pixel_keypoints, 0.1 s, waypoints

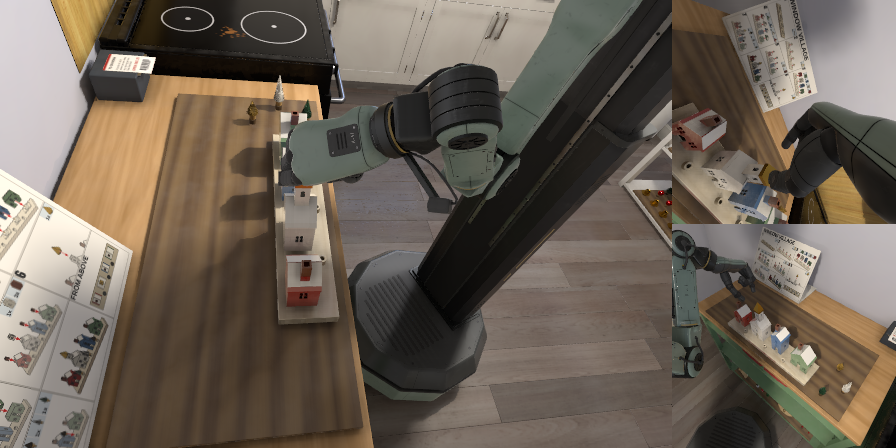R -39 -71 603, -26 8 96, -96 11 -27, 26, tips 19 25 148, 19 88 150, 8 52 89, -13 49 79. Base. Camera 695, 15 -61 -78

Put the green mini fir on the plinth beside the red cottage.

R495399499490426499463429501t500499501i500500500m500500500r500500499 B488500500
